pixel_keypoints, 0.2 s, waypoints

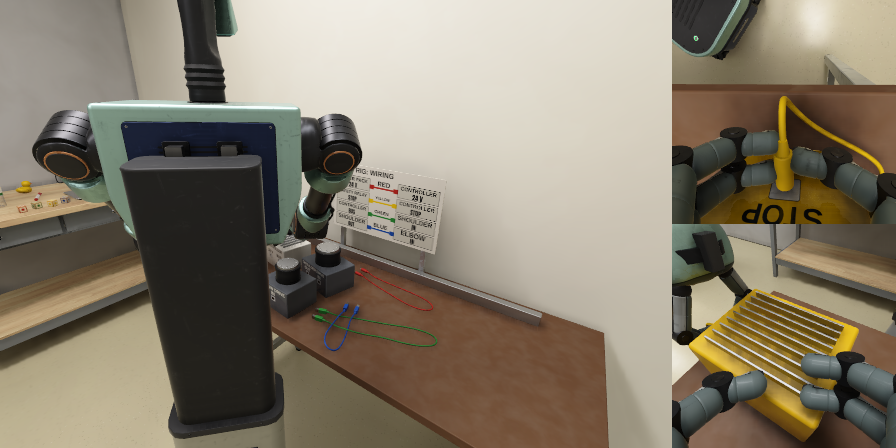R -354 103 1307, -83 49 26, 5 -40 91, 22, tips 0 -20 129, 12 19 131, -12 18 129. L -464 205 1259, 16 91 38, -74 -14 65, 5, tips 0 12 128, 12 -10 130, -12 -11 130. Base. Camera 717, 2 -93 -38

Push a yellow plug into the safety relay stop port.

R436521504411547498415538507i500500500m500523510 L374534507383573504384575510t500485491i500512492m500514492 B500500500
